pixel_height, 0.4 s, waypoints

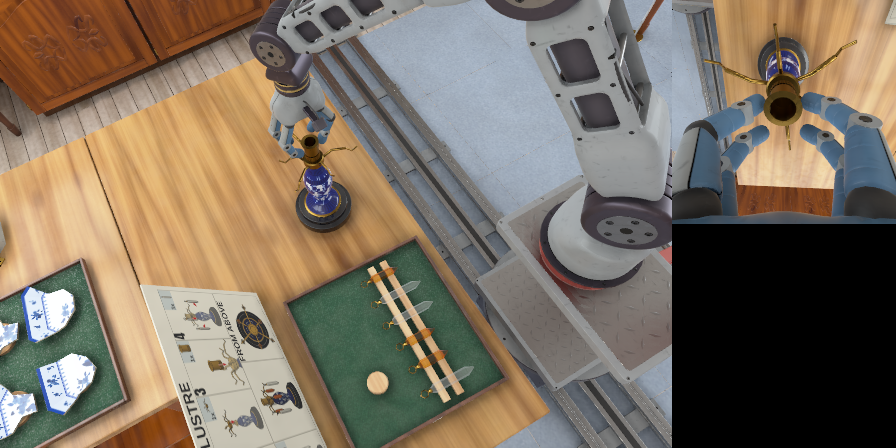R -124 780 574, 0 100 -1, -82 0 -57, 33, tips 18 -24 146, 18 24 146, -18 25 147, -18 -24 146. Base. Camera 1037, -7 89 44, 100 8 0

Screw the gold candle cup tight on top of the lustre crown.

R300144255500386500501t500500500i500501500m500500500r500500500 B500500500
